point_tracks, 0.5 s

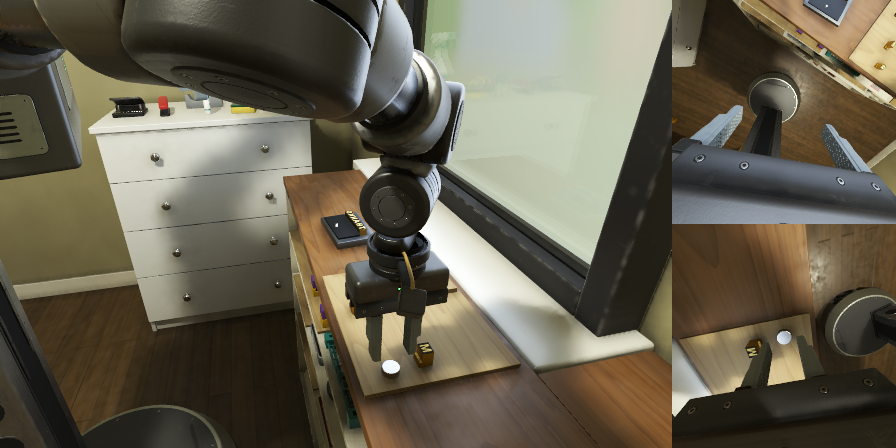R 72 155 512, 2 89 45, -97 13 -21, 36. L -246 -233 690, 1 89 45, 50 39 -78, 110. Camera 424, -2 -89 -45
0: (396.1, 264.8, 0.458)
1: (411.9, 340.6, 0.518)
2: (370.6, 349.0, 0.507)
10: (177.5, 7.3, 0.636)
11: (200.0, 92.0, 0.640)
12: (183.1, 82.5, 0.741)

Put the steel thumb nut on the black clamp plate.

0: (395.8, 273.5, 0.464)
1: (411.5, 347.6, 0.524)
2: (370.5, 356.0, 0.512)
10: (177.5, 7.5, 0.636)
11: (200.0, 92.1, 0.640)
12: (183.2, 82.6, 0.741)
